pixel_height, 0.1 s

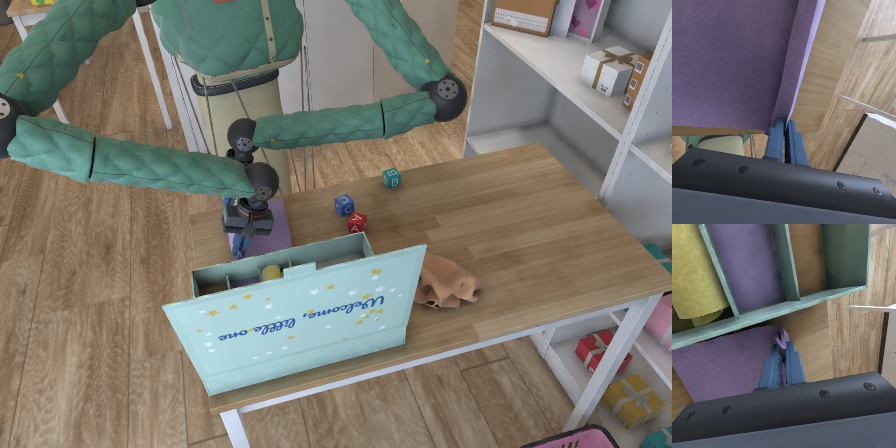R -276 914 891, -36 93 -10, -89 -38 -25, 7. L -329 914 1072, -36 93 -10, -89 -37 -25, 4. Base. Camera 962, -3 68 73, 100 4 0

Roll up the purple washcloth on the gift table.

R239249049499500503498 L228201049499500503496 B500500500
